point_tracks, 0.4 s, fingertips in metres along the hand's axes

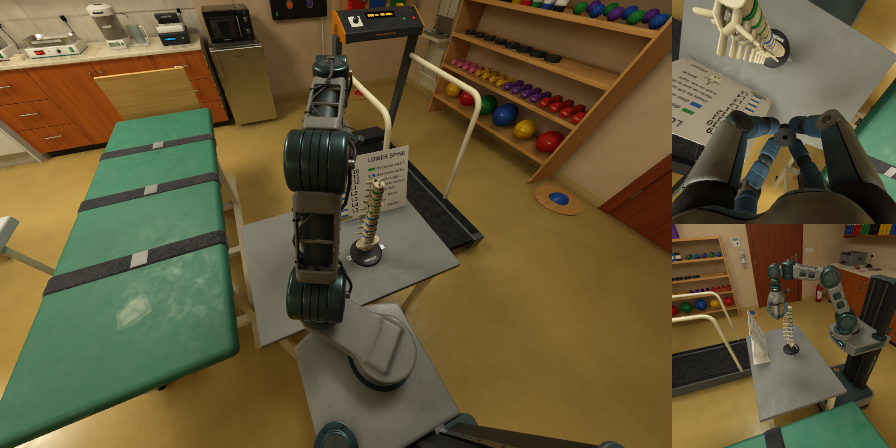R -10 -180 714, 0 62 79, -100 2 -2, 24, tips 0 -21 157, 22 0 157, 0 22 157, -20 0 157. Base. Head -22 52. Camera 852, 0 -62 -78
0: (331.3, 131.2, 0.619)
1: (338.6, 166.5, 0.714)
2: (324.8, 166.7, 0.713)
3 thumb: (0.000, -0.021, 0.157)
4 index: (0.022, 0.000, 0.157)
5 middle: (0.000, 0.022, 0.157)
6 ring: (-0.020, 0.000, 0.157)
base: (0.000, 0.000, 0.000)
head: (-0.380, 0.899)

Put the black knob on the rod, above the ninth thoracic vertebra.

0: (342.6, 117.9, 0.575)
1: (346.2, 156.7, 0.672)
2: (337.0, 158.6, 0.666)
3 thumb: (0.000, -0.010, 0.153)
4 index: (0.003, 0.001, 0.147)
5 middle: (0.002, 0.004, 0.148)
6 ring: (-0.004, 0.001, 0.149)
